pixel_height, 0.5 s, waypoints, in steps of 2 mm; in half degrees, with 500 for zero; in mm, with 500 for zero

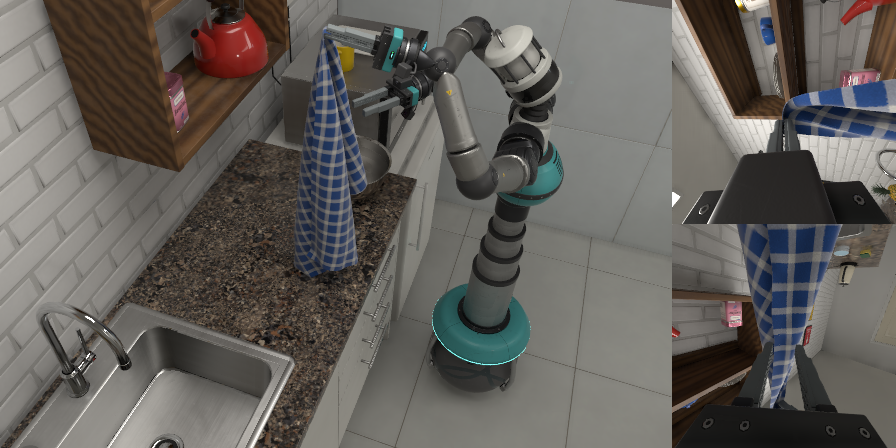R 64 820 1235, -83 0 -55, 55 1 -83, 32. L -7 594 1161, -96 -25 11, -25 97 2, 2. Camera 2241, 0 70 72, 100 0 0

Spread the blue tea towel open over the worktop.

R380106700475492472500 L331031823500500500498
